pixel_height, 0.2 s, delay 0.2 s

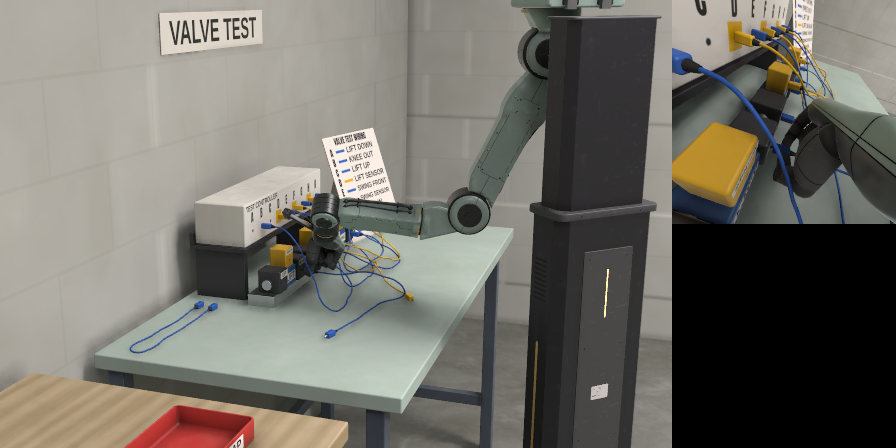R -69 703 2259, -32 94 14, 40 0 92, 1, tips 21 41 129, 24 69 132, 8 54 76, -14 52 67. Base. Camera 748, 0 24 97, 100 1 0

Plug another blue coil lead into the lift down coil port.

R307273044500500501499t504519490i504480488m500500500r500500500 B500500500
